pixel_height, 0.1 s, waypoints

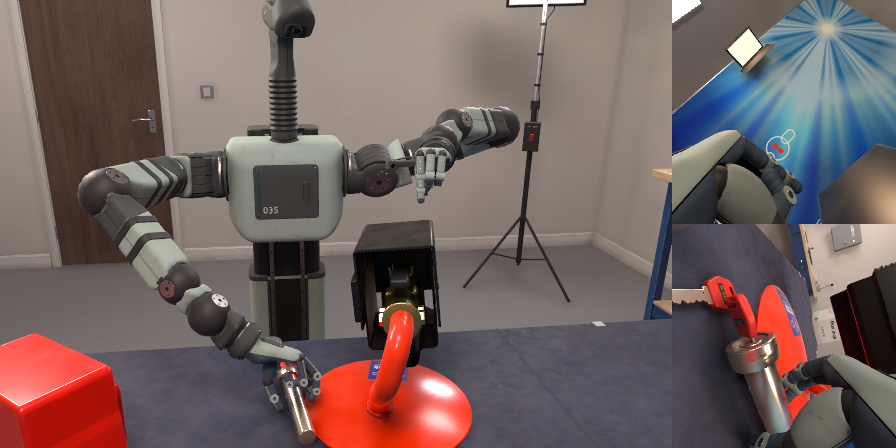R -69 547 773, 28 89 -36, 95 -19 26, 40, tips 13 13 105, 20 65 106, 5 66 105, -9 34 55. L 135 213 822, -16 71 -69, 16 71 69, 0, tips 17 -37 68, 14 -40 105, 5 -37 62, -9 -34 56. Camera 565, 0 30 95, 100 0 0

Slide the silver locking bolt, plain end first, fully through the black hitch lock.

R294398019500500500498t500502500i500498500m500500500r500500500 L422196352501500500500t501500500i500499501m500500500r500500500
